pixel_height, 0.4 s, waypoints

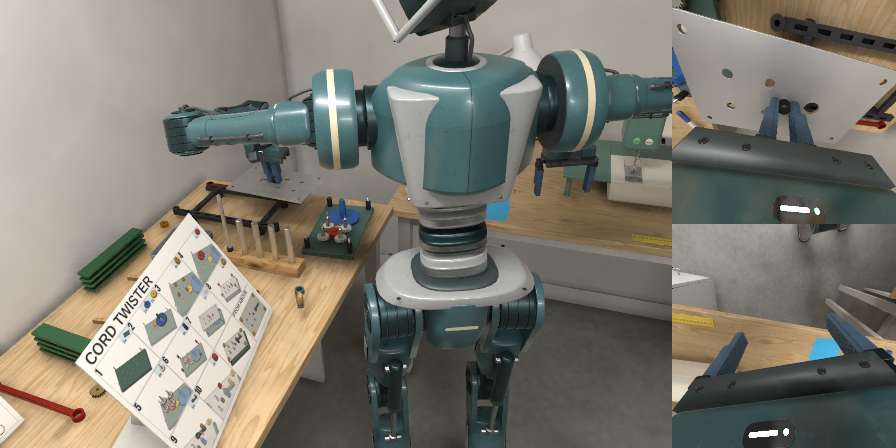R 507 720 1192, 0 100 0, -100 0 -3, 110. L -225 728 1357, 7 98 16, -90 0 43, 15. Base. Camera 869, -4 55 83, 100 7 0

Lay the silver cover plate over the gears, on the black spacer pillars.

R561187149 L295180143500556499485 B500500500
